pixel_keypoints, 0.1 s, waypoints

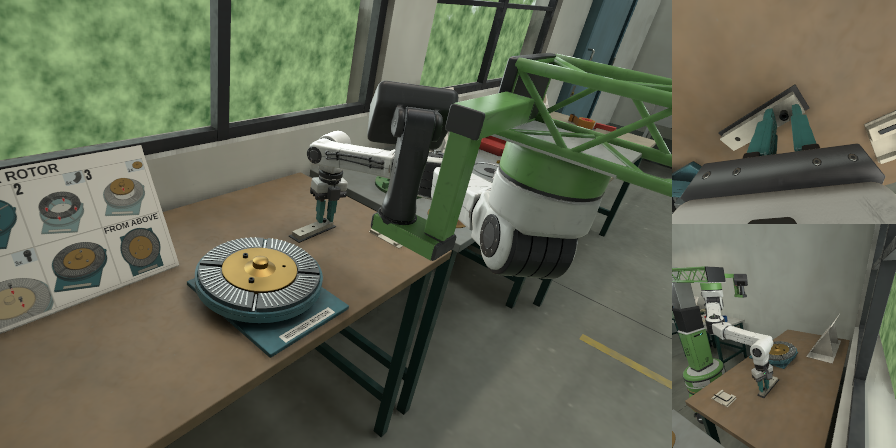R -33 -21 1389, -13 86 49, 90 -10 42, 24. Base. Camera 700, 13 -86 -49

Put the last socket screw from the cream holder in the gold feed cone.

R493434500483488502492487497 B500500500
